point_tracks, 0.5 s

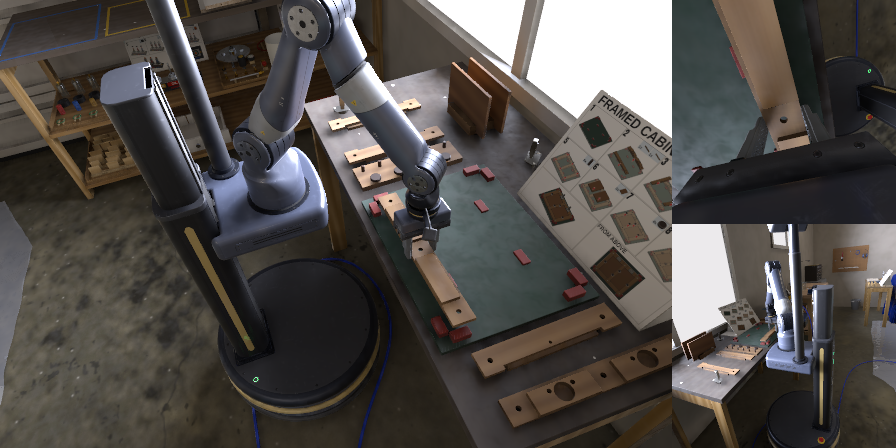R 191 55 1000, 10 69 72, -95 29 -14, 49. Base. Camera 846, -10 -67 -74
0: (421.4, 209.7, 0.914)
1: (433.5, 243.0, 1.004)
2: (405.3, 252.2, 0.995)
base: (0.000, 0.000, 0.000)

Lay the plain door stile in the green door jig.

0: (420.7, 212.7, 0.919)
1: (430.8, 246.2, 1.009)
2: (406.6, 254.0, 1.001)
